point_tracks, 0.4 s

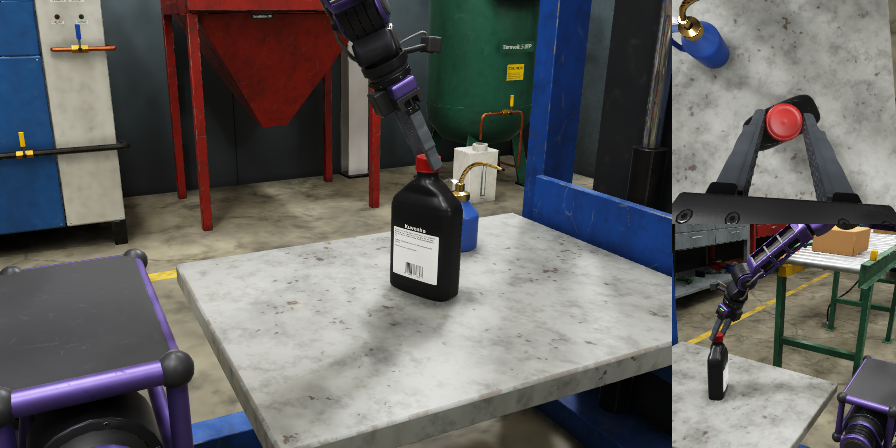R 143 -102 991, 44 80 40, 30 29 -91, 38. Camera 432, -1 -95 -31
0: (395.7, 89.2, 0.943)
1: (418.8, 153.8, 1.017)
2: (434.9, 161.2, 0.964)

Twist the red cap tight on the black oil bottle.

0: (391.7, 95.1, 0.969)
1: (424.7, 162.0, 1.016)
2: (423.6, 168.6, 0.970)
